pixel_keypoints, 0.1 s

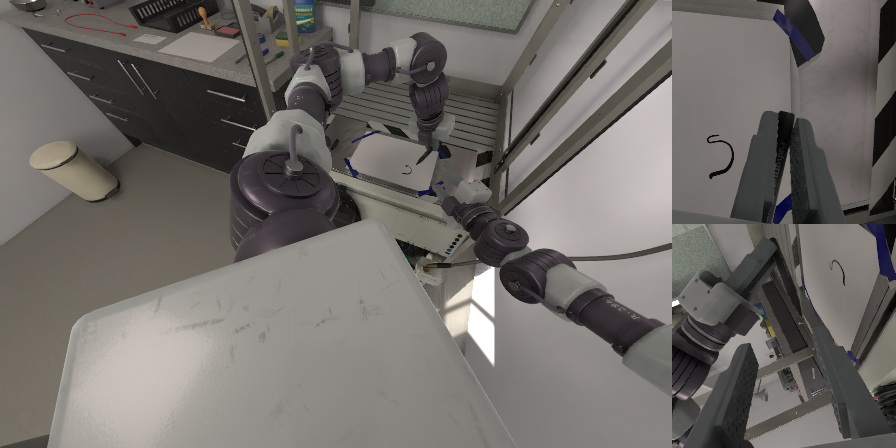R 273 -122 588, -19 -71 68, -5 70 71, 45. L 309 -243 718, 41 28 86, 76 41 -50, 12. Camera 567, 0 -52 -86

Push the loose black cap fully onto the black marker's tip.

R629474500 L590349470601393457594392454
